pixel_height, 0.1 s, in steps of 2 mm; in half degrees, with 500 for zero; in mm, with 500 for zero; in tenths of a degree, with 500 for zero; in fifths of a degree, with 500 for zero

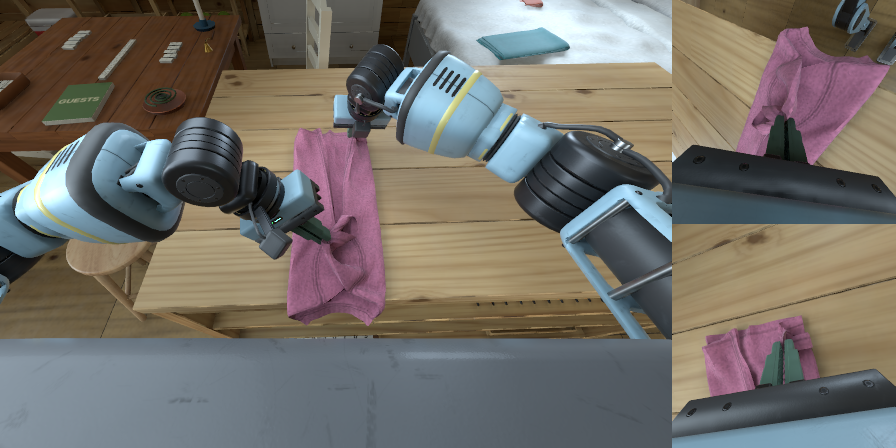R 42 401 513, -10 87 49, 100 8 5, 5. L -25 369 209, 54 84 6, -81 54 -21, 3. Base. Head 0 58. Camera 1265, 0 85 53, 100 0 0

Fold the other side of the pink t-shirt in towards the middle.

R350134427501500500502 L315239439497497497497 B500500500
